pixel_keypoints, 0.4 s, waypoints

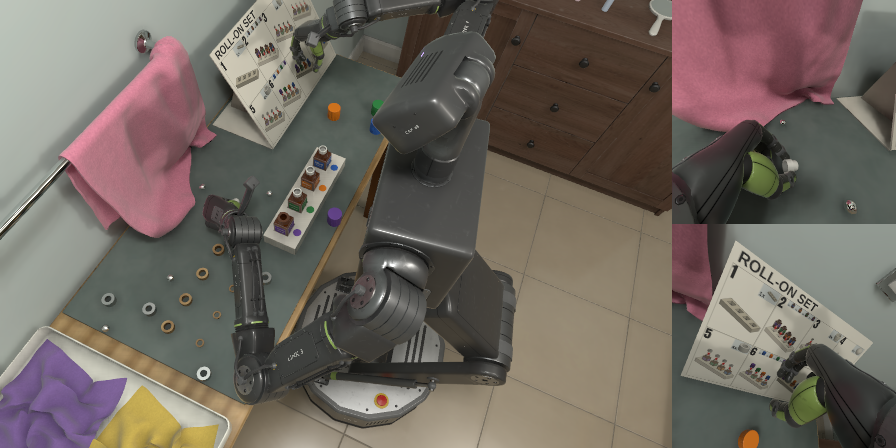R -71 -411 1209, -6 50 87, -77 -57 28, 33, tips 15 23 124, 23 71 125, 6 71 125, -10 41 66, -21 39 60. L -260 -51 1192, 15 -11 98, 95 30 -11, 7, tips 15 -30 124, 16 -60 126, 7 -44 65, -10 -41 58, -21 -41 52. Base. Camera 1836, 6 -49 -87

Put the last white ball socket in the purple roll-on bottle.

R472198500480267499463250501t500500500i500500500m500500501r500500500l500499500 L378473497399469498393466497t501490498i501510497m500499498r499498498l500498499 B500500500
